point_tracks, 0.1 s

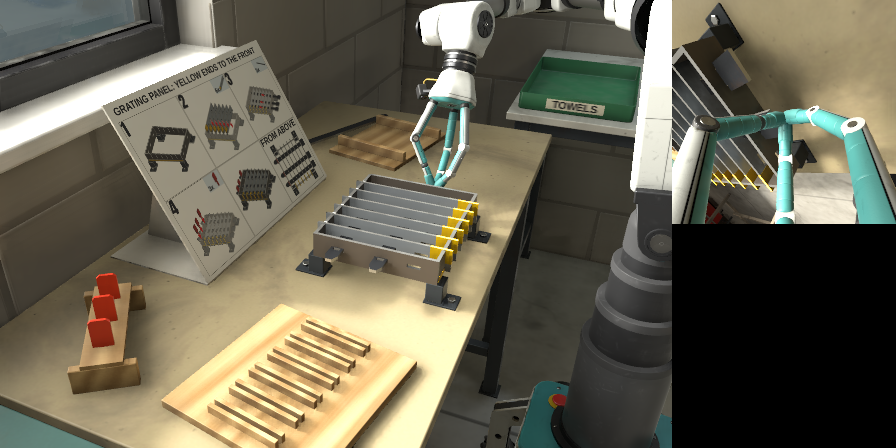R 178 -72 1165, -20 98 3, 97 20 16, 0, tips 0 -3 198, 5 2 200, -3 4 200. Base. Camera 569, 0 -87 -49
0: (447.5, 117.5, 1.161)
1: (428.4, 181.8, 1.163)
2: (438.8, 184.0, 1.166)
3: (0.000, -0.003, 0.198)
4: (0.005, 0.002, 0.200)
5: (-0.003, 0.004, 0.200)
base: (0.000, 0.000, 0.000)

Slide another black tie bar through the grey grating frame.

0: (448.8, 105.8, 1.161)
1: (423.4, 169.1, 1.166)
2: (447.8, 173.9, 1.175)
3: (0.000, 0.013, 0.191)
4: (-0.021, -0.012, 0.187)
5: (0.021, -0.012, 0.187)
